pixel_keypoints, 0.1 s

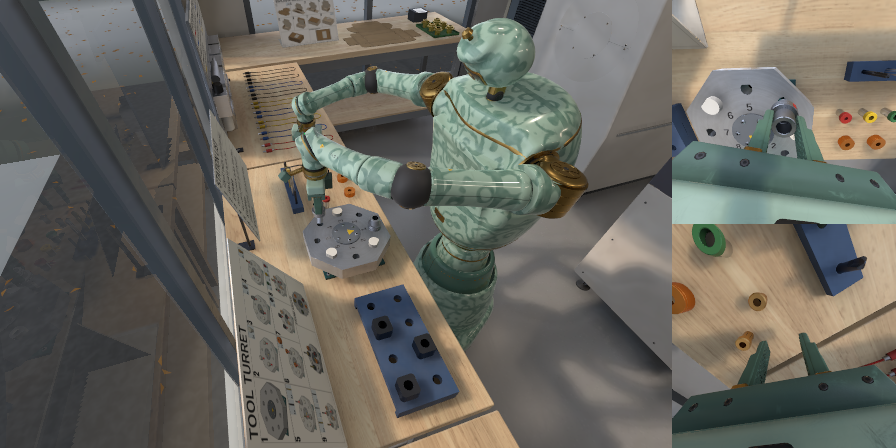R -109 -284 1323, 2 69 73, -100 -4 6, 42. L -52 -54 974, 3 68 73, -4 -73 68, 30. Base. Camera 1621, -3 -69 -73

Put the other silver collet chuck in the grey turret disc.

R470354500480395500465394500 L480427505483471494483477515 B500500500
